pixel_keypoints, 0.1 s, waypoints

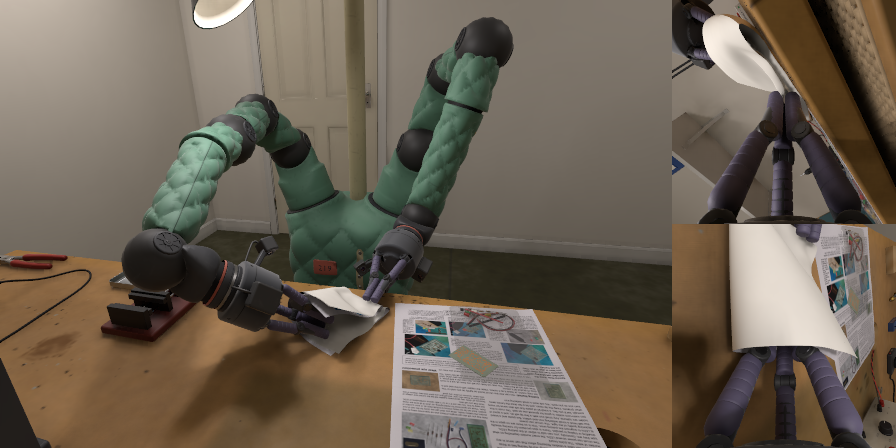R -22 149 560, 81 43 40, 52 -84 -15, 12. L 61 122 626, -47 55 -69, 21 83 52, 3. Camera 1120, -4 -93 -36

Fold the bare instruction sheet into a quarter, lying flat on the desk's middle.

R387592481457650483468623483 L561544500537614498534602502
